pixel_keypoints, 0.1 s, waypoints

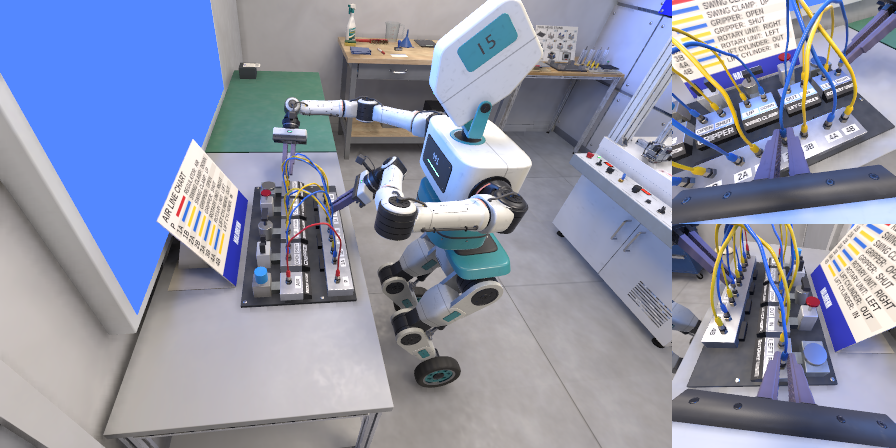R -188 -203 1323, -6 100 -7, -100 -6 -2, 13. L -15 -53 1161, -74 43 52, 15 -64 75, 11. Base. Camera 816, 6 -75 -65

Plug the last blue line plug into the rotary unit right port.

R453380506454425506449424506 L521455507495477504494483511 B500500500
